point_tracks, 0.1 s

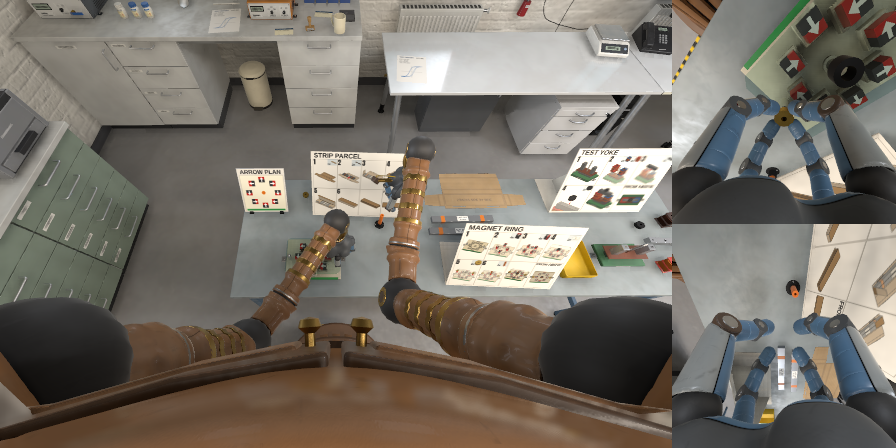R 237 -79 1014, 0 45 89, 71 -63 32, 46, tips 0 -32 179, 32 0 179, 0 33 179, -32 0 179. L 3 120 1100, 0 45 89, -100 5 -3, 25, tips 0 22 179, 22 0 178, 0 -22 178, -22 0 178. Base. Head 0 63. Camera 1106, 0 -45 -89
0: (405.6, 183.4, 0.907)
1: (392.4, 207.3, 1.003)
2: (403.4, 196.7, 1.024)
3: (0.000, -0.032, 0.179)
4: (0.032, 0.000, 0.179)
5: (0.000, 0.033, 0.179)
6: (-0.032, 0.000, 0.179)
10: (335.7, 241.0, 0.993)
11: (330.2, 252.8, 1.100)
12: (341.2, 252.2, 1.101)
13: (0.000, 0.022, 0.179)
14: (0.022, 0.000, 0.178)
15: (0.000, -0.022, 0.178)
16: (-0.022, 0.000, 0.178)
base: (0.000, 0.000, 0.000)
head: (-0.001, 1.100)

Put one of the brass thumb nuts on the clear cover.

5: (0.000, 0.032, 0.178)
10: (335.8, 241.0, 0.994)
11: (332.1, 251.8, 1.102)
12: (339.3, 253.3, 1.099)
13: (0.000, 0.014, 0.175)
14: (0.011, 0.002, 0.173)
15: (0.001, -0.011, 0.172)
16: (-0.011, -0.002, 0.172)
base: (0.000, 0.000, -0.001)
